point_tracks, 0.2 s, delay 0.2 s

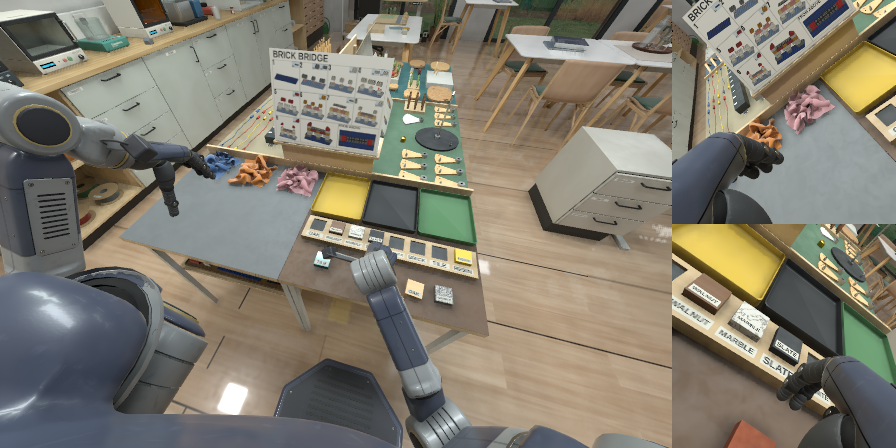R 97 129 638, 0 62 79, 38 -73 57, 66, tips 15 6 125, 24 88 125, 6 87 125, -10 40 66, -21 39 60. L -306 -70 479, 0 63 78, -26 75 -61, 96, tips 15 12 123, 21 -106 124, 4 -106 125, -13 -107 122, -28 -104 102. Base. Head 15 51. Camera 649, 0 -62 -78
0: (374.9, 245.5, 0.544)
1: (364.4, 281.5, 0.613)
2: (373.2, 255.9, 0.663)
3: (0.015, 0.006, 0.125)
4: (0.024, 0.088, 0.125)
5: (0.006, 0.087, 0.125)
6: (-0.010, 0.040, 0.066)
7: (-0.021, 0.039, 0.060)
10: (156.9, 138.3, 0.385)
11: (172.7, 209.5, 0.443)
12: (208.2, 173.4, 0.514)
13: (0.015, 0.012, 0.123)
14: (0.021, -0.106, 0.124)
15: (0.004, -0.106, 0.125)
16: (-0.013, -0.107, 0.122)
17: (-0.028, -0.104, 0.102)
base: (0.000, 0.000, 0.000)
head: (0.265, 0.894)

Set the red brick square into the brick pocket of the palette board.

0: (373.6, 251.7, 0.552)
1: (363.4, 286.8, 0.620)
2: (372.3, 261.4, 0.670)
4: (0.024, 0.088, 0.126)
5: (0.006, 0.088, 0.125)
6: (-0.010, 0.040, 0.065)
7: (-0.021, 0.039, 0.059)
10: (157.1, 138.4, 0.385)
11: (172.9, 209.5, 0.444)
12: (208.2, 173.3, 0.514)
